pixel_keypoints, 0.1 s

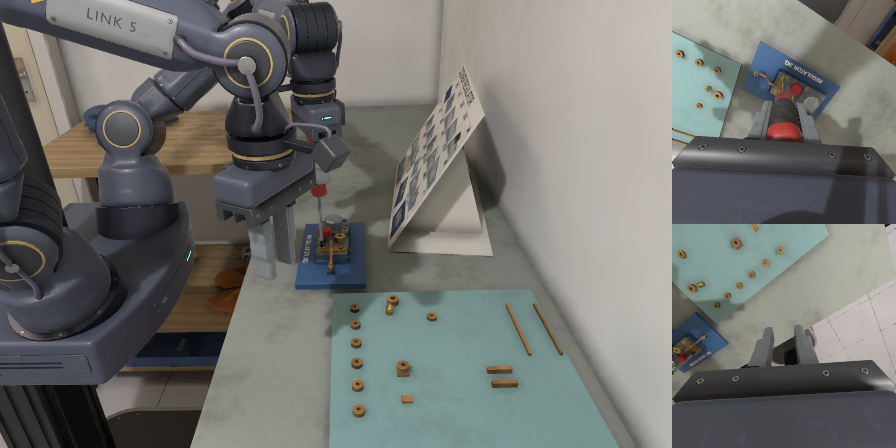R -68 41 574, 4 88 47, -51 43 -75, 26. L -29 -85 837, 4 88 48, -35 -43 83, 29. Base. Camera 1350, -4 -88 -47

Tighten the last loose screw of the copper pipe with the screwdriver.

R428404500 L478316501484419487481426514 B500500500
